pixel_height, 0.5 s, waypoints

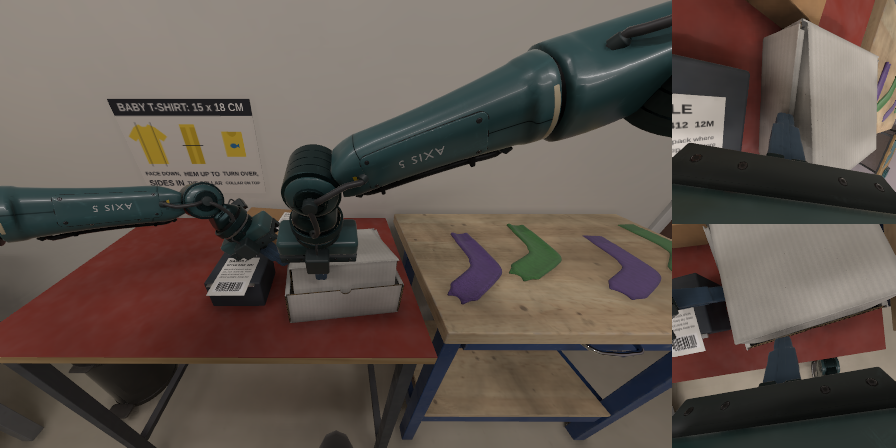R -27 286 300, -1 95 32, 100 0 2, 0. L -122 339 396, 55 81 20, 83 -55 -3, 0. Base. Head 0 32. Camera 430, 0 52 85, 100 0 0

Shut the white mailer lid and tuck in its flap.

R335255141494489499502 L282262083498501502500 B500500500 E501501
